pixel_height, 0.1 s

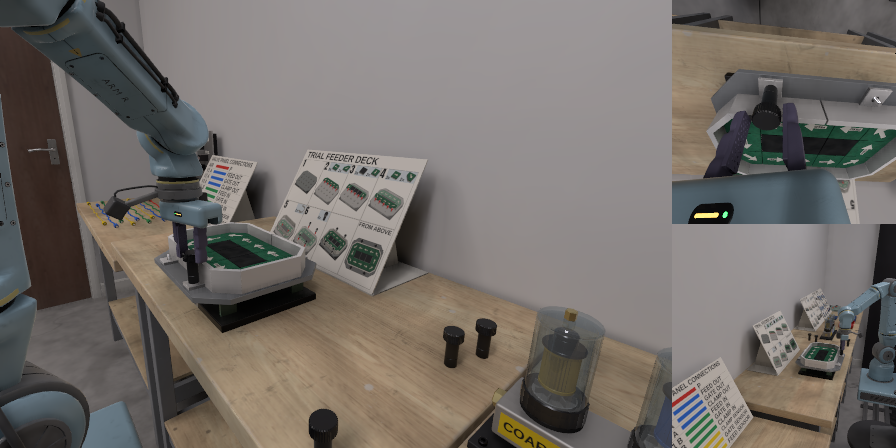R -252 197 553, 0 100 -1, -85 0 52, 37. Base. Camera 315, 1 26 97, 100 -2 0

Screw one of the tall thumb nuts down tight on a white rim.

R180251119501452501500
